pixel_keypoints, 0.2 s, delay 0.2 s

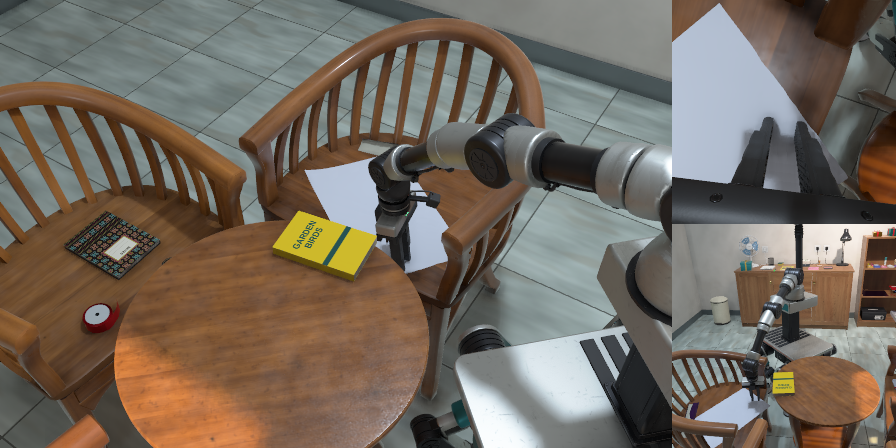R 152 84 1676, 15 73 67, -41 66 -63, 26. Camera 1680, -3 -70 -72

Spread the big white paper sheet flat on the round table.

R560499503567550499563562506
